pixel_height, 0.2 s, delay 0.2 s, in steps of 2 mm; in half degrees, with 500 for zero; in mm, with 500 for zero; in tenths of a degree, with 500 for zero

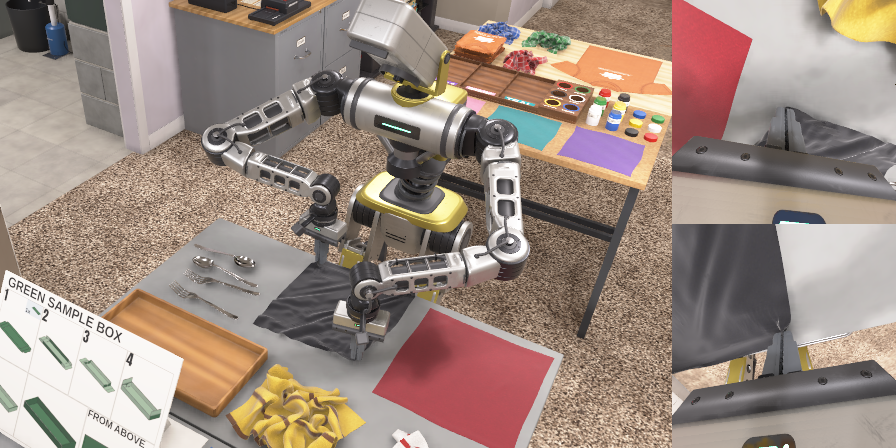R 16 1114 1362, 0 100 0, -86 0 52, 2. L 100 1109 1035, -2 100 1, -96 -2 27, 2. Base. Camera 1952, 3 59 80, 100 -5 0

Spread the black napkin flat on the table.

R320257419500500500498 L357360421500519500498 B500500500
